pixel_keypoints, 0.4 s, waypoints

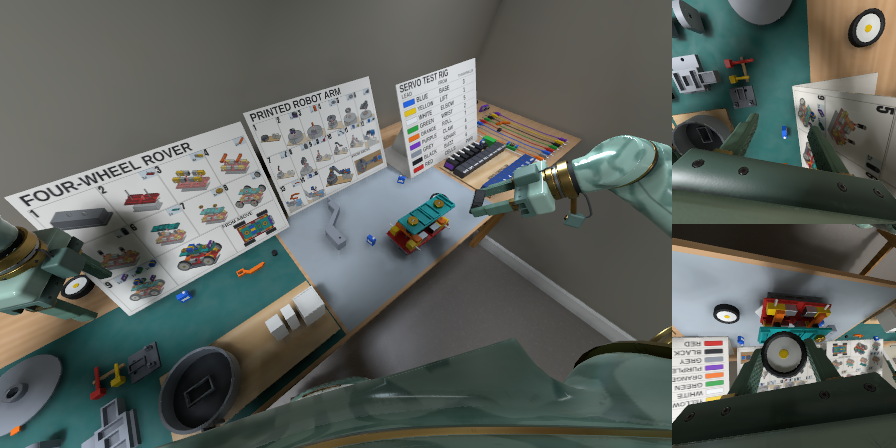R 332 -50 516, -59 21 78, -47 69 -55, 56. L -432 124 399, 0 62 79, -27 -76 60, 69. Base. Camera 534, 0 -62 -78

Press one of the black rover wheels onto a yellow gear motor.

R703482498645466501630487531 L184552501 B500500500
